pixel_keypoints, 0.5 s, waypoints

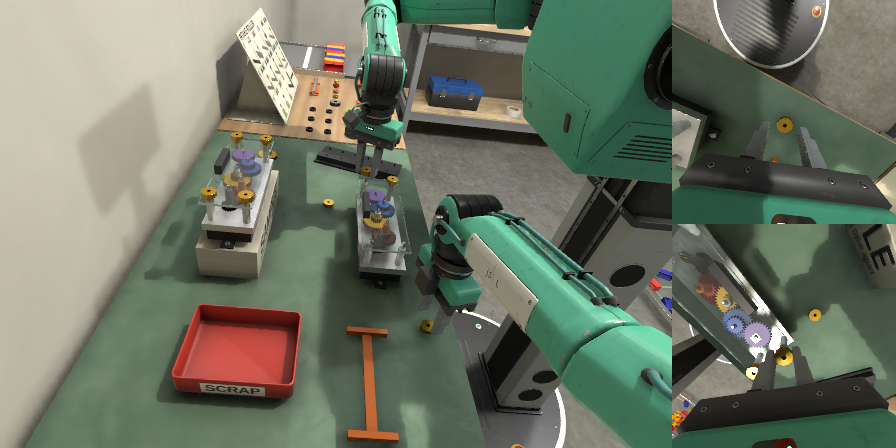R 69 -124 869, -10 78 62, -88 -36 31, 25. L 163 157 660, -10 78 62, 28 62 -74, 42. Base. Camera 552, 10 -78 -62

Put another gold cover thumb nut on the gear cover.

R538345505533420509526417501 L613560501602657501585614501 B500500500
